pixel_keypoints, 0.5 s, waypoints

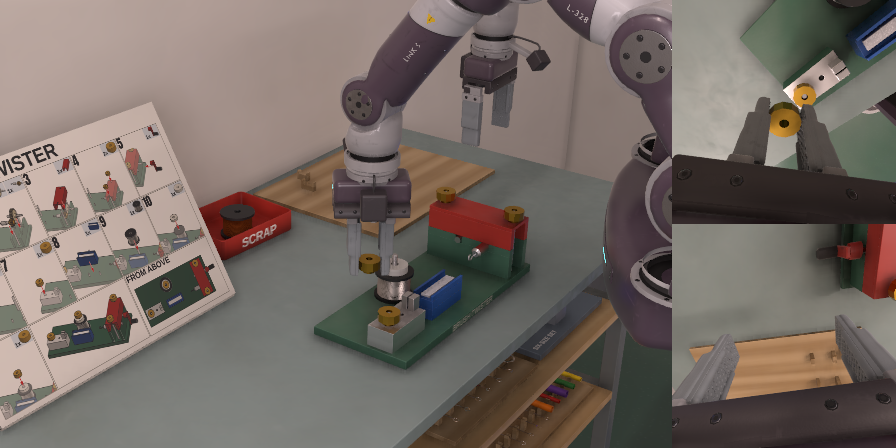R 240 -153 1784, -2 90 43, -55 35 -76, 94. L 43 50 1440, -1 91 42, 100 -1 5, 28. Base. Camera 790, 2 -90 -43

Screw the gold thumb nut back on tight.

R654247500 L556385567567506565540507566 B500500500
